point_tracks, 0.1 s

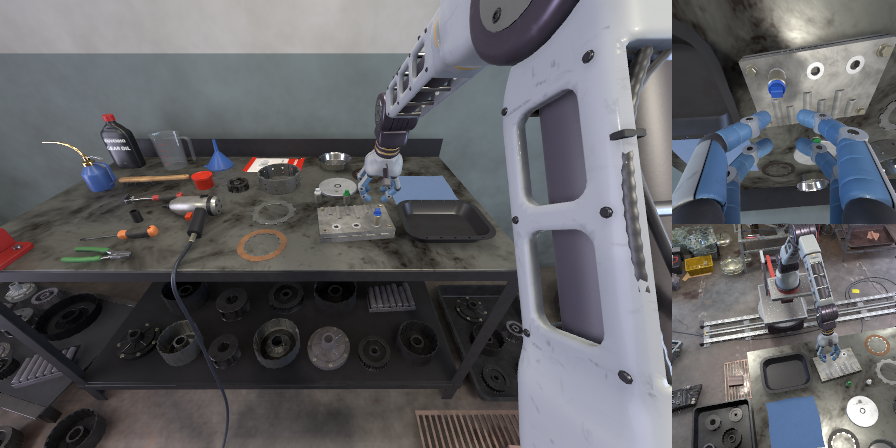R 115 -90 745, -4 57 82, -100 -4 -3, 28, tips 18 -22 146, 18 22 147, -18 22 146, -18 -21 147. Base. Camera 487, 0 -81 -59
0: (383.0, 159.4, 0.646)
1: (383.2, 191.9, 0.745)
2: (366.5, 191.3, 0.744)
3: (0.018, -0.022, 0.146)
4: (0.018, 0.022, 0.147)
5: (-0.018, 0.022, 0.146)
6: (-0.018, -0.021, 0.147)
base: (0.000, 0.000, 0.000)

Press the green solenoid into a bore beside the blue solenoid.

0: (372.1, 155.2, 0.680)
1: (374.2, 186.5, 0.780)
2: (358.2, 186.1, 0.779)
6: (-0.018, -0.022, 0.146)
